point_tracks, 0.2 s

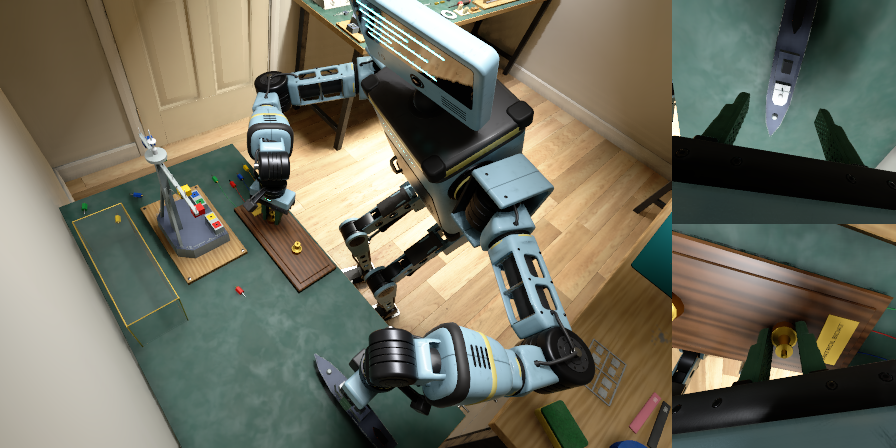R -182 -18 1043, -16 58 80, -91 -39 10, 27. L 49 321 715, -17 58 80, -74 46 -49, 74. Base. Camera 889, 17 -58 -80
0: (272.0, 189.0, 0.947)
1: (278.2, 219.9, 1.041)
2: (263.5, 213.5, 1.045)
10: (376.0, 371.8, 0.620)
11: (342.7, 404.4, 0.693)
12: (376.8, 371.8, 0.738)
base: (0.000, 0.000, 0.000)

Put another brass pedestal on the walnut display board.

0: (271.9, 189.0, 0.947)
1: (276.8, 220.0, 1.039)
2: (264.9, 213.3, 1.046)
10: (376.0, 371.8, 0.620)
11: (342.7, 404.4, 0.693)
12: (376.7, 371.8, 0.738)
